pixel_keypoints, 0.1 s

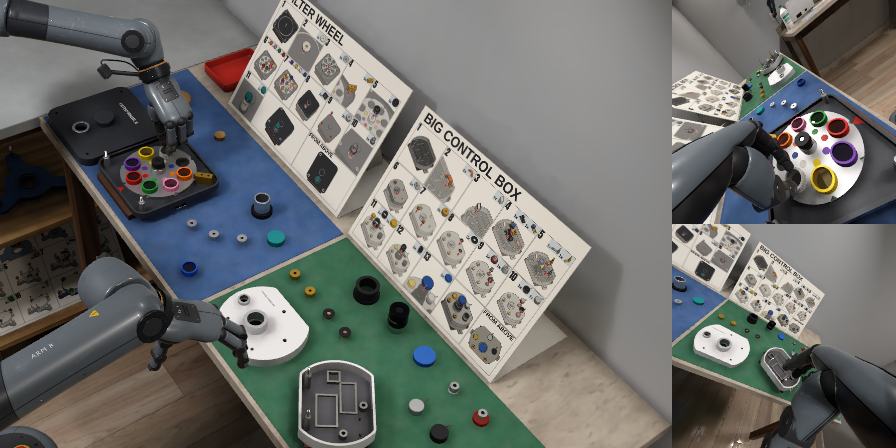R -204 188 1348, -8 70 71, 93 -20 30, 96, tips 17 -13 122, 29 106 123, 6 107 125, -18 107 121. L -342 -163 1898, -8 70 71, -66 -57 49, 3, tips 17 -33 124, 25 -60 125, 6 -44 75, -13 -40 67. Base. Camera 2180, 8 -70 -71

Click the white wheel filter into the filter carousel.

R357612500 L330305497329369498337381496t500500500i500500500m500500500r500500500 B500500500
